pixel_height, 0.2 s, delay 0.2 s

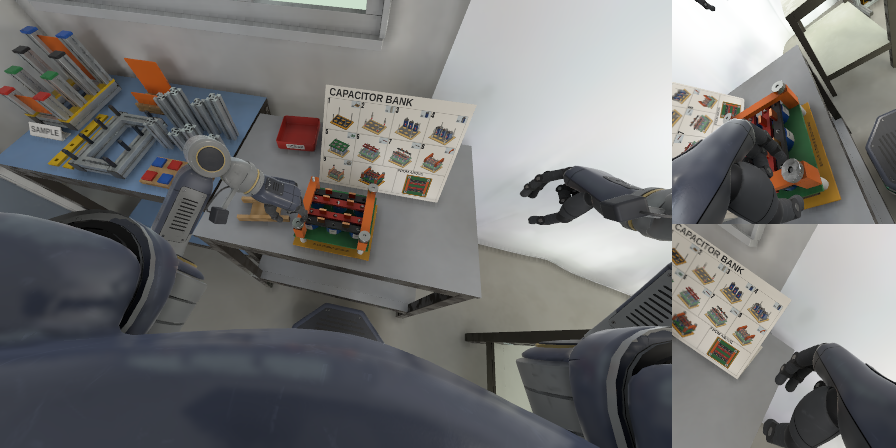R 389 376 231, -13 98 17, 11 -15 98, 40, tips 16 19 124, 24 74 126, 6 75 126, -10 40 66, -22 39 59. L -118 510 273, -1 100 0, -100 -1 1, 26, tips 15 -20 124, 14 -79 125, 6 -43 74, -10 -40 66, -21 -39 59. Base. Head 12 63. Camera 661, 0 89 45, 100 0 0

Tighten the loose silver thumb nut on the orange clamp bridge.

R533205284500500500499t500500500i500500500m500500500r500500500l500500499 L295217152501489499497t500500500i500505500m500500500r500500500l500500500 B500500500 E499500
